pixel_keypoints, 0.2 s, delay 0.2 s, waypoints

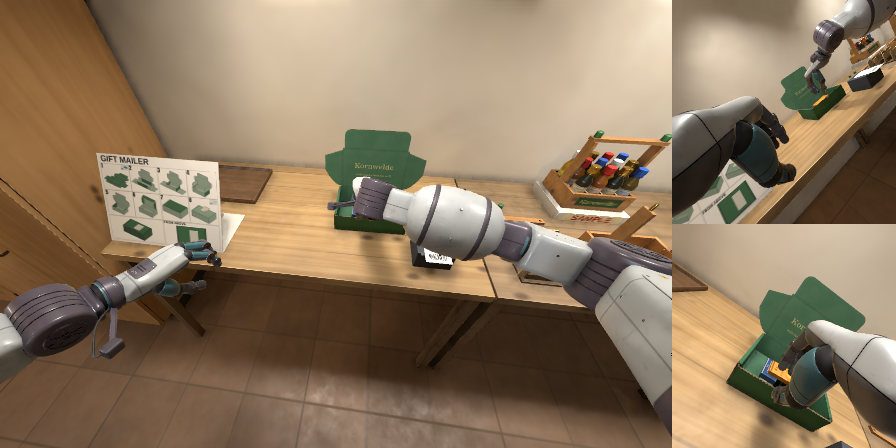R 78 -52 816, 2 48 88, 6 -88 48, 31, tips 22 30 154, 29 81 155, 6 82 155. L -316 119 605, 26 29 92, -45 88 -15, 40, tips 21 -28 153, 30 -88 155, 6 -88 155. Base. Head -6 45. Camera 1456, 0 -71 -71

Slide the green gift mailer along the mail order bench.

R511448545510486545511470537t500506499i501496499m500498500 L328539517364573508379541511t500500500 B499500500 E499500
